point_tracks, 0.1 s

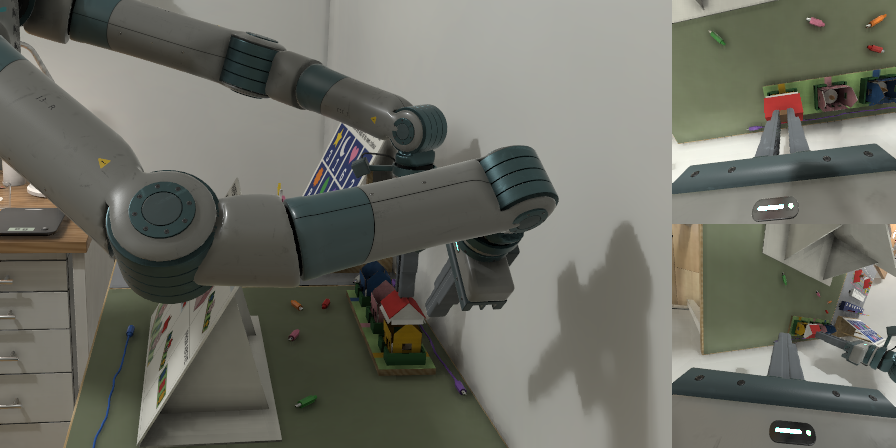R 128 102 1024, -19 53 83, -14 -85 51, 0. L 112 102 1323, -5 96 29, -14 -29 95, 13. Base. Camera 1412, 5 -95 -29
0: (467.6, 257.4, 0.925)
1: (438.5, 312.0, 1.019)
2: (435.2, 297.6, 1.029)
10: (409.7, 214.7, 1.288)
11: (401.7, 282.1, 1.339)
12: (406.2, 289.5, 1.307)
base: (0.000, 0.000, 0.000)

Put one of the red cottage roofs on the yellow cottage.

0: (467.7, 257.6, 0.924)
1: (438.5, 312.1, 1.019)
2: (435.3, 297.7, 1.029)
10: (409.6, 216.8, 1.289)
11: (401.9, 284.6, 1.337)
12: (405.8, 291.1, 1.310)
